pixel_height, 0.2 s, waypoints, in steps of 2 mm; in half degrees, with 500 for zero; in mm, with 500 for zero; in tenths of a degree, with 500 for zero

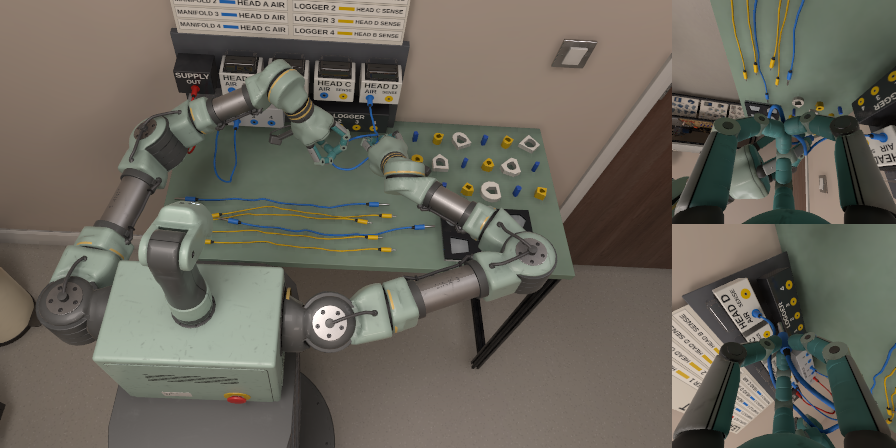R 147 961 837, -13 52 84, -74 51 -43, 8, tips 0 -11 146, 12 7 146, -10 5 146. L 41 944 786, 49 87 0, -55 31 78, 0, tips 0 9 134, 5 -5 133, -7 -4 133. Base. Camera 2035, 4 85 53, 100 -5 0

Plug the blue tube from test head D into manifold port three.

R380134542516489487492t500514492i482490488m518491488 L331151546505510499508t500483486i483512481m520512480 B500500500
